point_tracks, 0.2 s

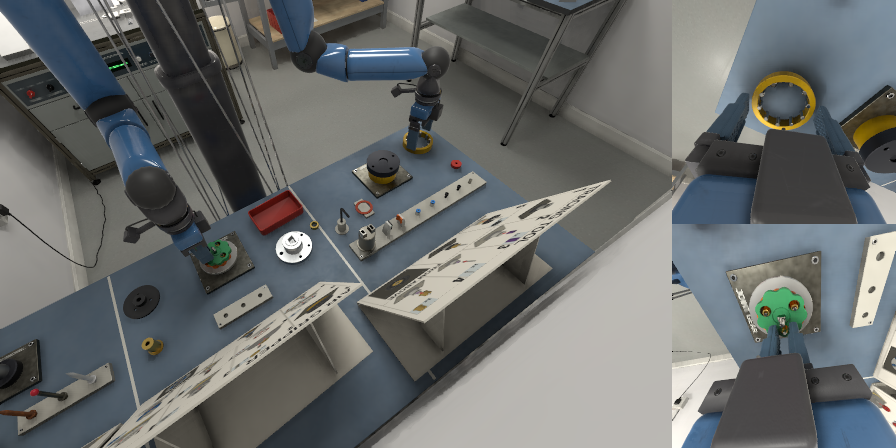R -306 69 724, 7 59 80, 55 65 -53, 16. L 256 -272 956, 6 57 82, -56 70 -44, 94. Base. Camera 680, -5 -57 -82
0: (178.5, 222.0, 0.628)
1: (200.7, 247.3, 0.734)
2: (205.7, 258.1, 0.714)
10: (425.5, 99.6, 0.858)
11: (410.0, 145.4, 0.931)
12: (426.4, 124.2, 0.981)
base: (0.000, 0.000, 0.000)

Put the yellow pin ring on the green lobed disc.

0: (178.6, 221.9, 0.628)
1: (200.8, 247.3, 0.733)
2: (205.8, 258.1, 0.714)
10: (425.2, 100.8, 0.862)
11: (409.7, 146.3, 0.935)
12: (426.1, 125.1, 0.985)
